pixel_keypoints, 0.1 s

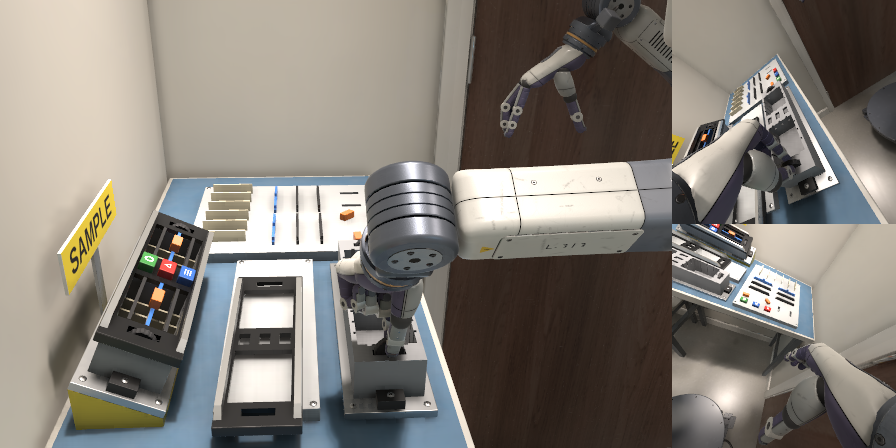R 357 -165 1110, 9 96 26, -97 2 24, 96, tips 15 -12 123, 21 106 124, 4 106 125, -13 107 122, -28 104 102. L 58 122 691, 0 89 45, 14 45 -88, 0, tips 15 -37 124, 17 -55 126, 7 -45 63, -10 -43 56, -22 -42 51. Base. Camera 470, 1 -90 -44

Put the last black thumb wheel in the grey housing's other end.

L558524502555681498551660504t500501500i500499500m500500500r500500500l500500500 B500500500
